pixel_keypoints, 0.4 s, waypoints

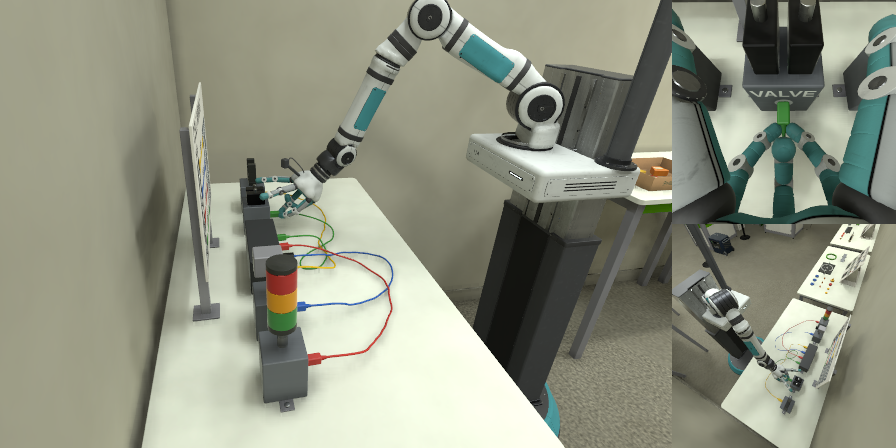R -162 -36 1249, -71 69 17, 40 19 90, 88, tips 0 -125 122, 111 -36 130, 6 8 146, 12 -17 93, -9 -4 146. Base. Camera 597, 5 -89 -46

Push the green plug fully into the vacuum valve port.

R472438500434474502452485496i500500500m499486493r500500500l513497493 B500500500
